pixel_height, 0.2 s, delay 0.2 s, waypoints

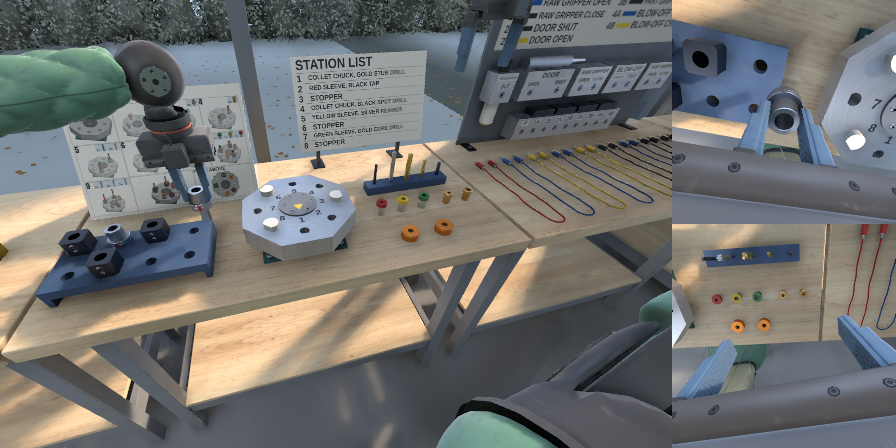R 305 120 649, 0 100 0, 91 0 41, 110. L -274 310 452, 0 100 0, 97 0 25, 30. Base. Camera 459, 0 65 76, 100 0 0

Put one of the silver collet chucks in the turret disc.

R482061339500500500500 L241186171501501500470 B500500501
